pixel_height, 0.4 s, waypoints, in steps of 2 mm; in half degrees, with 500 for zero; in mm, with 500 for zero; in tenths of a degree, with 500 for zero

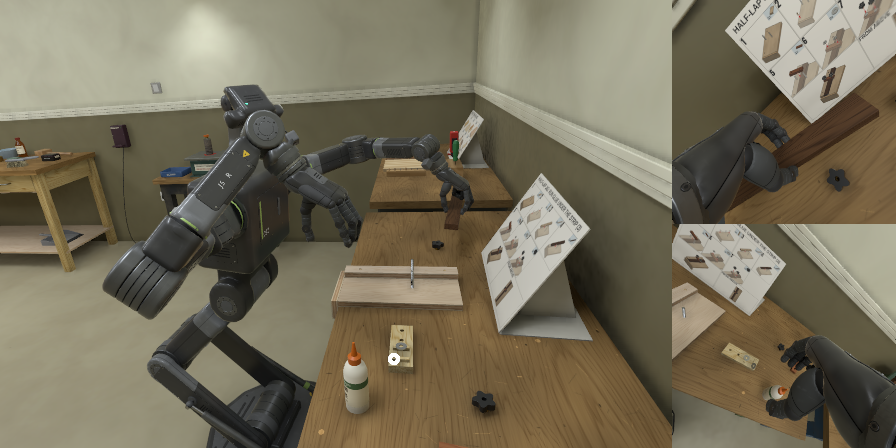R -33 304 716, 0 100 0, 98 1 -22, 62, tips 15 8 124, 21 85 125, 4 85 125, -12 86 122, -28 88 109. L 354 476 1267, -4 100 2, -94 -4 33, 34, tips 16 -22 124, 23 -71 125, 6 -71 125, -10 -42 56, -22 -42 51. Base. Camera 1466, -3 37 93, 100 7 0

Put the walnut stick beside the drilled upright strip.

R329235581500500500501t500499500i500500500m500500500r500500500l500500500 L436219496503552504485t501472492i499515496m499514495r499499500l501501501 B500500500
